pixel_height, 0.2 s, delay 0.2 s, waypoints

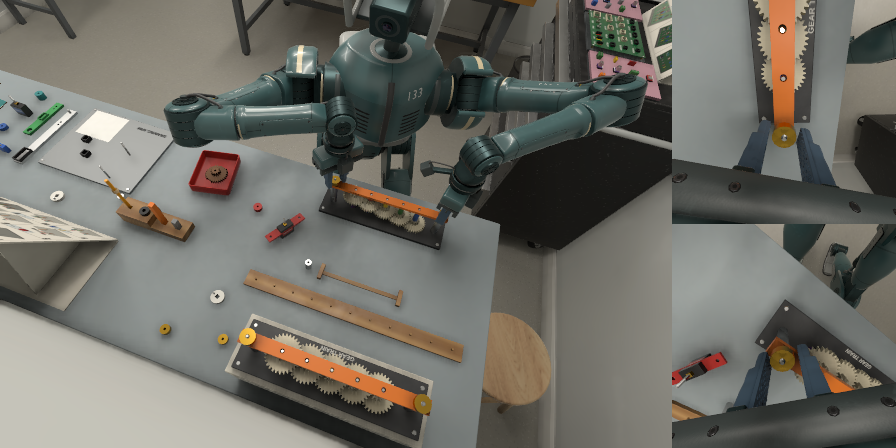R 36 683 527, 0 100 0, 87 -1 50, 32. L 302 682 434, 0 100 0, 55 0 84, 32. Base. Camera 785, 5 86 50, 100 -5 0

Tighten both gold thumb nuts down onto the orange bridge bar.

R335179101499444501468 L444212104500445500468 B500500500
